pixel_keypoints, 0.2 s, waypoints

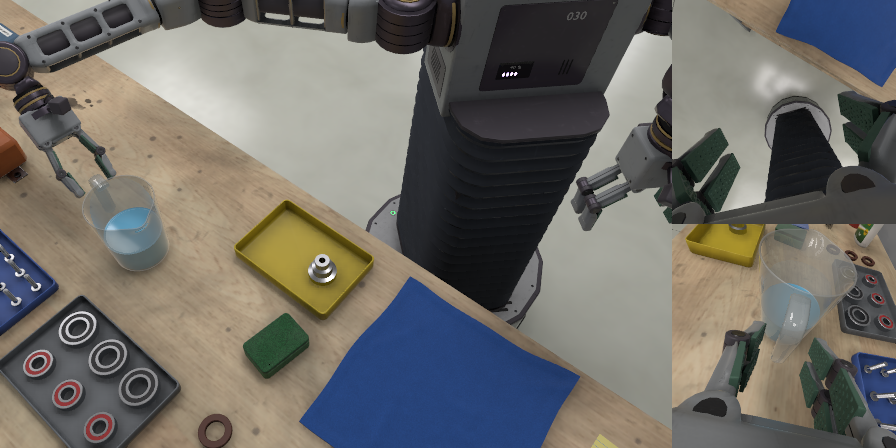R -446 -82 1008, 52 82 24, -71 57 -41, 51. L 406 -16 781, 0 58 81, -99 8 -6, 112. Camera 879, 0 -58 -81

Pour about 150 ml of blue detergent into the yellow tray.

R221358506278428505246456508 L824396500739488500828476500
